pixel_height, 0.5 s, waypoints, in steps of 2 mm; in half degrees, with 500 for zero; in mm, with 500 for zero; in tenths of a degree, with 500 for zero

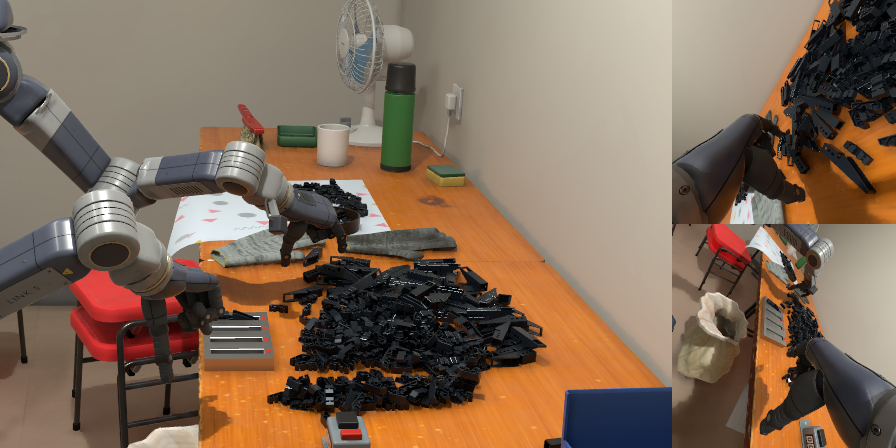R -159 533 1236, 25 97 6, 29 -14 95, 72, tips 15 -12 123, 16 105 124, 6 43 74, -9 40 67, -21 39 59. L -11 568 1741, 3 89 45, -94 18 -30, 59, tips 15 3 124, 15 -96 126, 7 -44 75, -10 -40 66, -21 -39 59. Base. Camera 1377, 1 28 96, 100 -4 0

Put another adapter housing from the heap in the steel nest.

R186348422500500500501t500500500i500500500m500500500r500500500l500500500 L323252400510466501500t500500500i500500500m500500500r500500499l500500500 B500500500
